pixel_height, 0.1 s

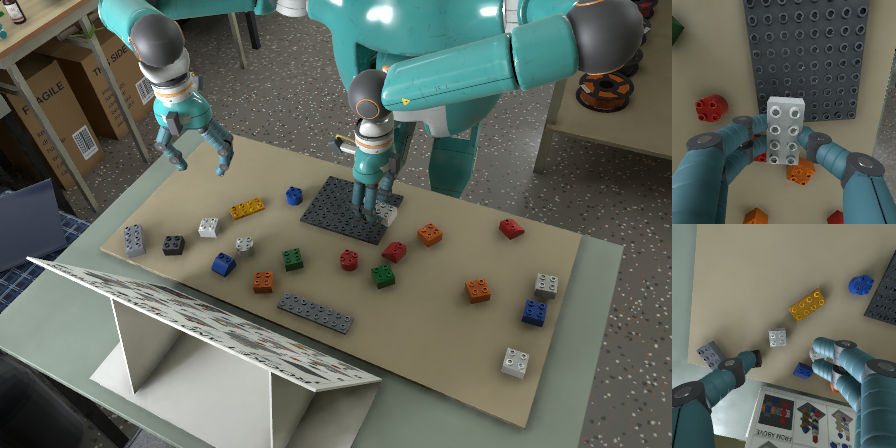R -286 626 713, 0 100 0, 99 0 -12, 54, tips 0 -36 146, 12 35 146, -12 35 146. L 14 710 665, 0 100 0, 54 0 84, 20, tips 0 19 146, 12 -18 147, -12 -18 147. Base. Camera 784, -6 75 66, 100 8 0

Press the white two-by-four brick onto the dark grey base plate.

R200163158500500500501t500500500i500500500m500500500 L369197070501487500485t500485494i500512496m500511496 B500500500
